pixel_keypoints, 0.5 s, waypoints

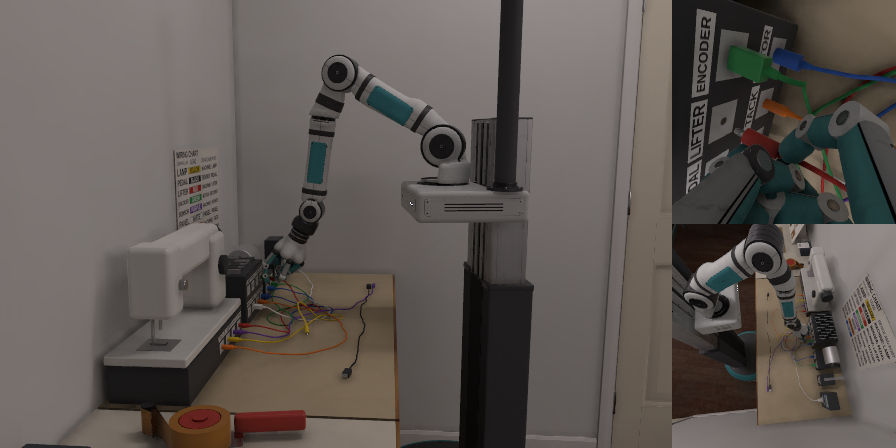R -187 176 1831, -46 86 22, 62 49 -62, 23, tips 0 25 113, 8 -3 130, -16 -19 81, -5 8 130, -27 -9 146. Base. Camera 561, 0 -99 -15

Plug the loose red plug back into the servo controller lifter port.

R452535499433581497439590500t500504494i493504493m503502512r507495493l500500500 B500500500
